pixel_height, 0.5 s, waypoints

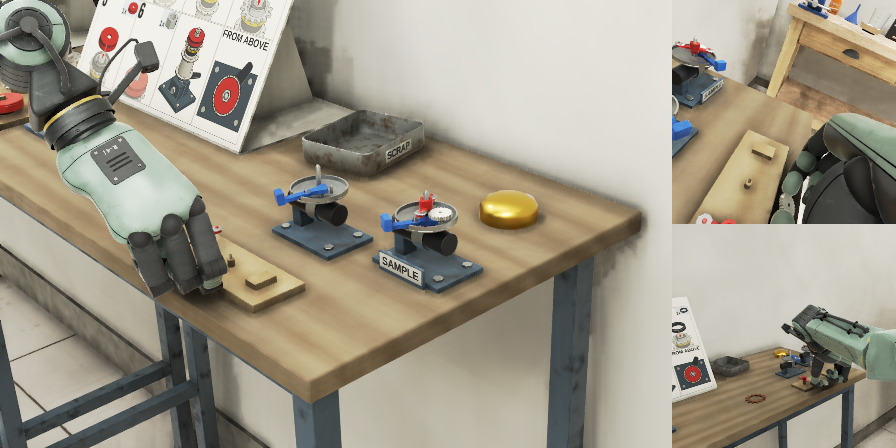R -156 479 879, 20 97 14, 58 -1 -82, 7, tips 21 37 129, 24 73 130, 8 53 87, -13 49 78. Camera 484, -2 43 90, 100 5 0

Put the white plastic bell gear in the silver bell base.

R208265023480480515499t501500500i500498500m500500501r500500500
